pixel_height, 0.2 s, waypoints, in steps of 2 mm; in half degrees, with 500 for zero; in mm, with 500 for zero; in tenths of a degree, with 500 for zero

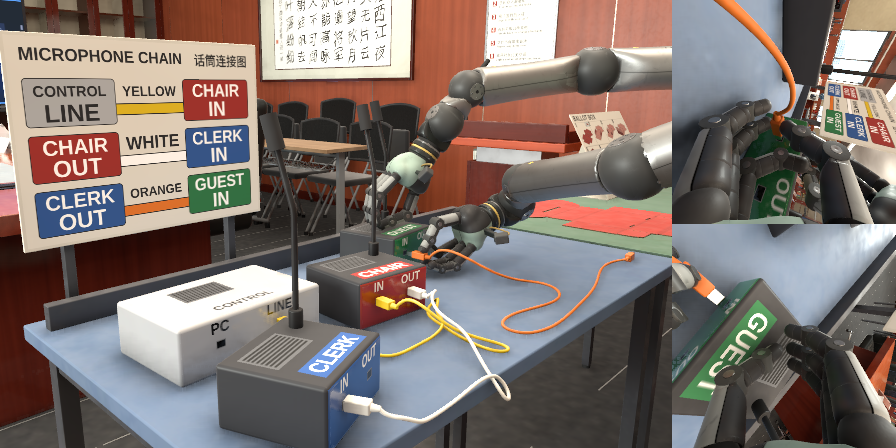R 87 259 1170, -55 82 -17, -79 -58 -20, 3, tips 0 -10 144, 23 10 147, 0 10 147, -23 10 147. L 171 305 1108, -85 31 -44, -27 -95 -15, 7, tips 0 4 141, 23 -23 147, 0 -21 149, -23 19 112. Base. Camera 1135, 0 22 97, 100 0 0

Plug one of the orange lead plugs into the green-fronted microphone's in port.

R379223433500500499515t500486505i500500500r500500500 L423249415501500496493t500494497i500500500m500511497r500500500 B500500500
